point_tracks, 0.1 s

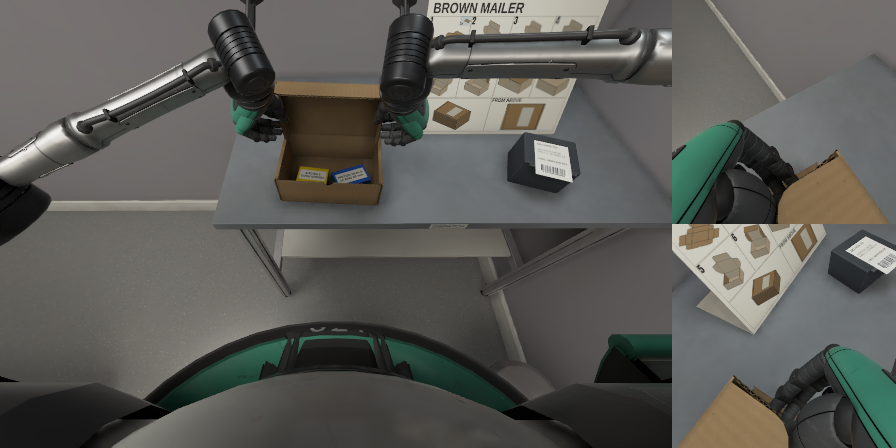R 93 -205 501, -41 -3 91, 91 -2 41, 1, tips 16 39 124, 21 55 126, 4 54 125, -13 49 121, -27 51 109. L -115 -214 507, 43 -1 90, 90 6 -43, 1, tips 16 -38 124, 22 -54 126, 4 -53 125, -12 -48 122, -27 -50 109. Base. Head 0 57. Camera 513, 0 -50 -87
0: (426.9, 93.4, 0.392)
1: (377.6, 118.9, 0.497)
2: (386.4, 120.5, 0.505)
3: (0.016, 0.039, 0.124)
4: (0.021, 0.055, 0.126)
5: (0.004, 0.054, 0.125)
6: (-0.013, 0.049, 0.121)
7: (-0.027, 0.051, 0.109)
10: (229.5, 88.4, 0.399)
11: (282.0, 116.2, 0.503)
12: (273.7, 117.4, 0.511)
13: (0.016, -0.038, 0.124)
14: (0.022, -0.054, 0.126)
15: (0.004, -0.053, 0.125)
16: (-0.012, -0.048, 0.122)
17: (-0.027, -0.050, 0.109)
base: (0.000, 0.000, 0.000)
head: (0.001, 0.999)

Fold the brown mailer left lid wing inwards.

0: (423.8, 116.3, 0.401)
1: (375.5, 130.5, 0.505)
2: (383.8, 131.3, 0.513)
3: (0.019, 0.057, 0.117)
4: (0.020, 0.042, 0.121)
5: (0.005, 0.048, 0.122)
7: (-0.027, 0.052, 0.109)
10: (232.6, 110.8, 0.408)
11: (284.1, 127.6, 0.510)
12: (276.3, 128.0, 0.518)
13: (0.019, -0.057, 0.117)
14: (0.020, -0.040, 0.121)
15: (0.004, -0.048, 0.122)
